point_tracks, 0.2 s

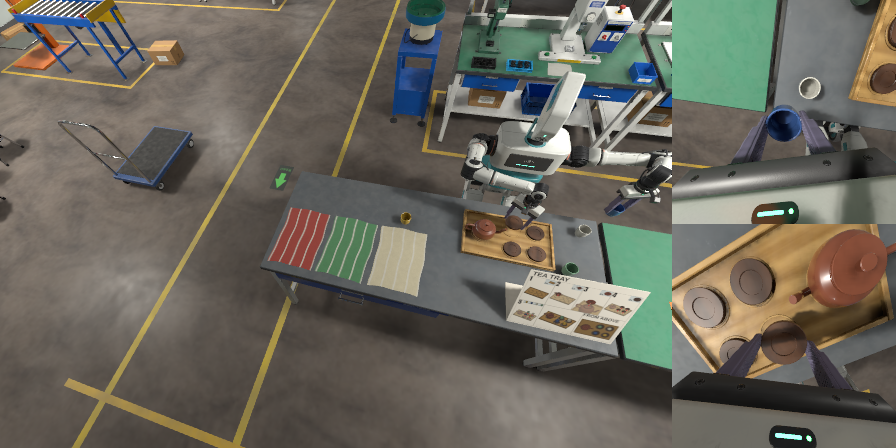R 926 -12 1554, 8 51 86, -64 -63 44, 82. L 1341 -70 1444, 8 51 85, -100 6 6, 56. Base. Camera 2284, -8 -51 -85
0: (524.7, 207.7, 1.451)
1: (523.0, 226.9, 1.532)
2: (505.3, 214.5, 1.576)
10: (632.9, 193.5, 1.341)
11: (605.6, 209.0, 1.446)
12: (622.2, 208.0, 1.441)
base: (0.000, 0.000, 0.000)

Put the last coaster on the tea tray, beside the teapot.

0: (525.2, 210.3, 1.463)
1: (522.3, 228.3, 1.546)
2: (507.3, 217.8, 1.585)
10: (632.9, 193.5, 1.341)
11: (607.3, 208.8, 1.445)
12: (620.4, 208.0, 1.442)
